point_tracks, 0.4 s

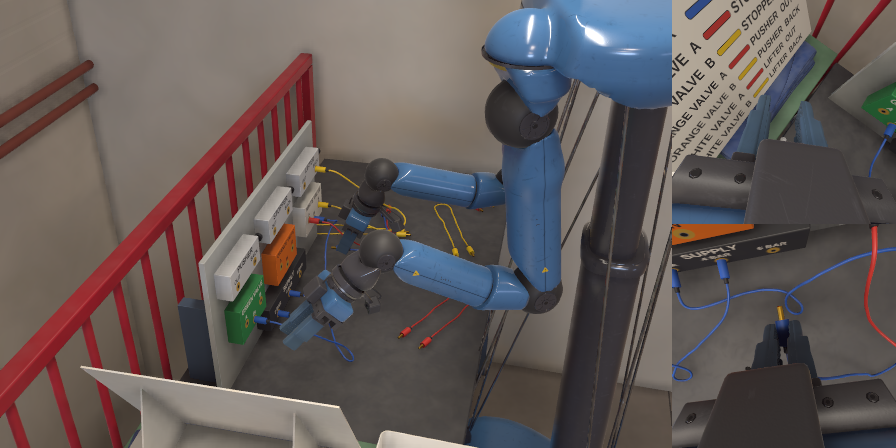R 20 51 1825, -36 71 60, 27 -54 80, 12. L -80 197 1363, -70 67 23, -21 -51 84, 28. Base. Camera 1157, -3 -85 -53
0: (362.8, 207.9, 1.753)
1: (341.7, 248.2, 1.812)
2: (345.3, 240.6, 1.838)
10: (337.7, 289.8, 1.335)
11: (288.2, 325.4, 1.383)
12: (292.5, 342.4, 1.343)
base: (0.000, 0.000, 0.000)

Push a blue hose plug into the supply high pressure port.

0: (336.0, 226.7, 1.800)
1: (316.0, 264.0, 1.863)
2: (318.4, 259.4, 1.879)
10: (337.7, 289.7, 1.336)
11: (288.1, 325.3, 1.384)
12: (292.4, 342.3, 1.344)
